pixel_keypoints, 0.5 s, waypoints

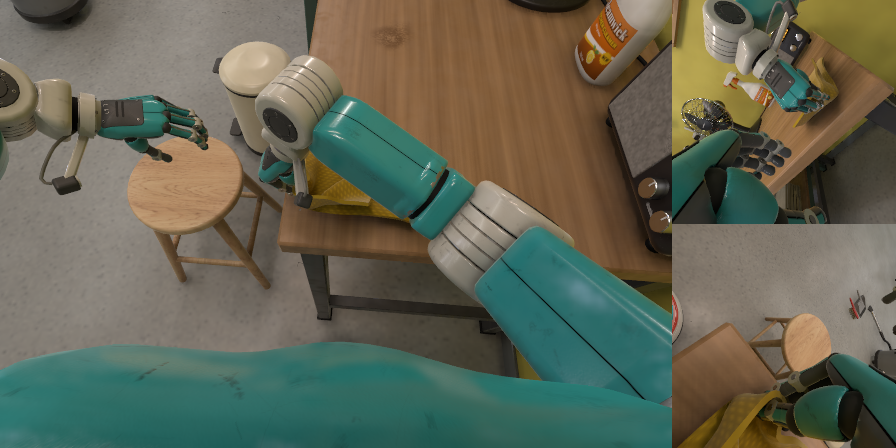R -51 -46 442, 38 34 86, -92 2 40, 0, tips 11 25 84, 15 33 83, 2 31 84, -9 29 80, -18 30 73. L -189 -92 410, 27 24 93, -93 32 19, 42, tips 10 -5 82, 14 -57 83, 3 -57 83, -8 -57 80, -18 -58 72. Camera 414, 0 -41 -91

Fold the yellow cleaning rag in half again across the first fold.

R399369495473444483441447509t499482499i500521500m500524499r500525500l499525501 L254298499325402501370373498t500501500i500500500m499500500l500499499
